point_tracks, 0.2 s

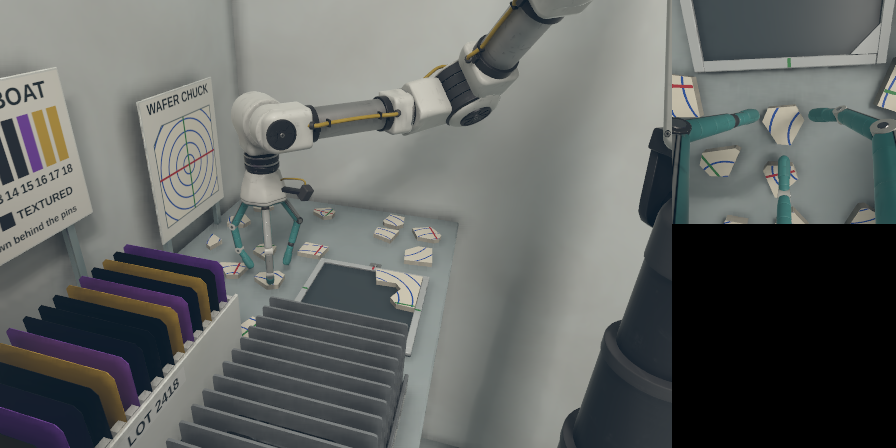R -129 83 917, -1 88 47, -76 30 -57, 65, tips 0 -39 199, 34 19 199, -34 20 199. Base. Camera 1337, 1 -88 -47
0: (264.2, 210.3, 0.861)
1: (286.2, 258.6, 0.941)
2: (248.7, 274.1, 0.892)
3: (0.000, -0.039, 0.199)
4: (0.034, 0.019, 0.199)
5: (-0.034, 0.020, 0.199)
base: (0.000, 0.000, 0.000)

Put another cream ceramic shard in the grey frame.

0: (264.2, 211.4, 0.862)
1: (286.3, 259.5, 0.943)
2: (248.7, 275.0, 0.894)
5: (-0.035, 0.020, 0.199)
